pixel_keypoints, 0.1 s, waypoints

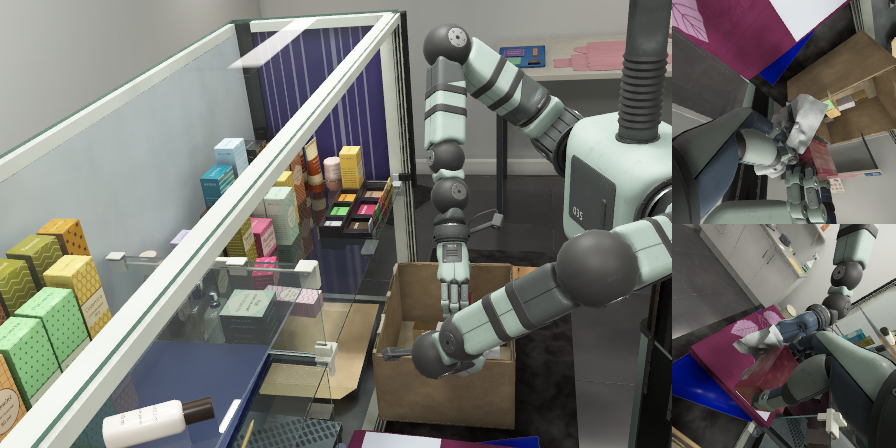R 226 148 1217, 13 91 39, -19 40 -90, 67, tips 14 -1 105, 17 79 106, 3 78 105, -11 78 102. L 215 197 1187, 16 -44 89, -54 -79 -30, 0, tips 10 -37 104, 18 -41 105, 3 -42 107, -10 -38 102. Base. Camera 1093, -11 -88 -46

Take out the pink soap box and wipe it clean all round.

R620532500624607495623638505t500531498i500487501m500491499r500496500 L622732500618660500624672500t507473485i497518491m502513492r500500500 B500500500
